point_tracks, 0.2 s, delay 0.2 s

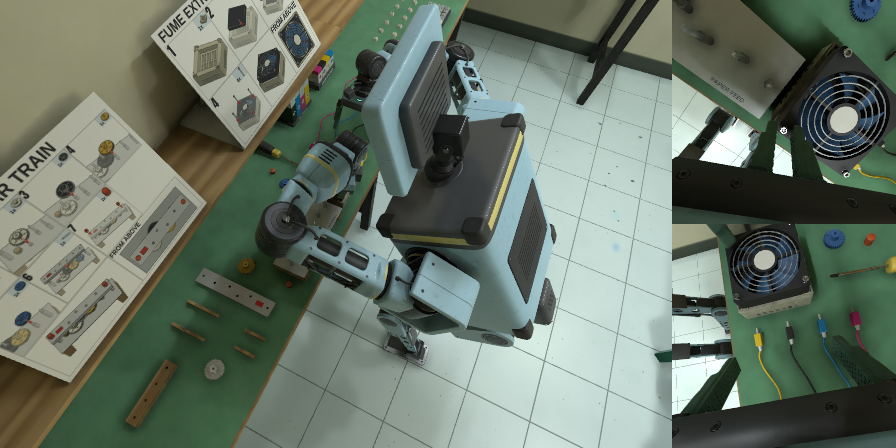R 55 -296 1288, -23 81 54, -90 -39 20, 110. L 16 -98 1204, -10 45 89, 0 -89 46, 18. Base. Camera 1892, 0 -48 -88
0: (362.0, 93.2, 1.223)
1: (370.9, 137.3, 1.275)
2: (333.8, 123.4, 1.301)
10: (345.5, 166.9, 1.098)
11: (340.4, 184.7, 1.213)
12: (340.5, 195.5, 1.196)
base: (0.000, 0.000, 0.000)

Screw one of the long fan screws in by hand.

10: (343.2, 166.3, 1.100)
11: (338.4, 185.2, 1.214)
12: (342.2, 195.5, 1.197)
